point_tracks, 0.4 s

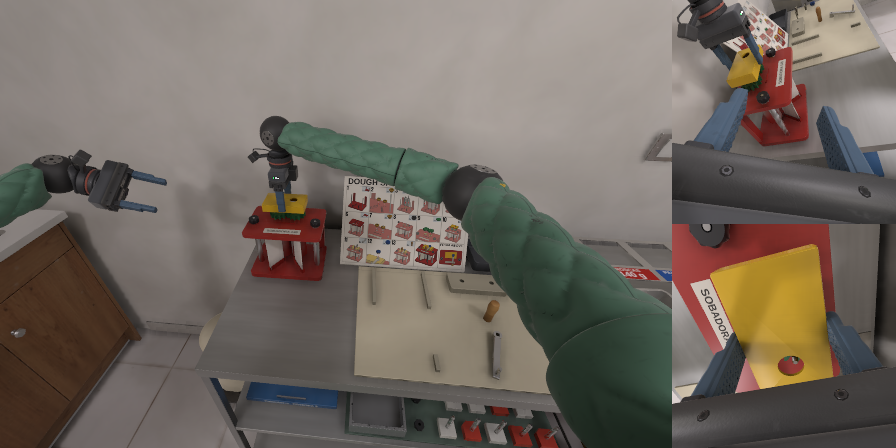R -156 -71 882, 0 81 59, 9 -59 80, 71. L -448 -72 717, 95 21 25, -11 93 -35, 65. Base. Camera 1564, 0 -81 -59
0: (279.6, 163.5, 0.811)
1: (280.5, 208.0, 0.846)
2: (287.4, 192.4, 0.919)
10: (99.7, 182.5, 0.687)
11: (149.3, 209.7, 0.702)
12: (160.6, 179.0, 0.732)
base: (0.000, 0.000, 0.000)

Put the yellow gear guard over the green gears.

0: (279.7, 166.8, 0.817)
1: (280.9, 209.9, 0.855)
2: (287.0, 195.8, 0.921)
10: (99.3, 182.7, 0.688)
11: (148.8, 209.9, 0.702)
12: (160.1, 179.2, 0.732)
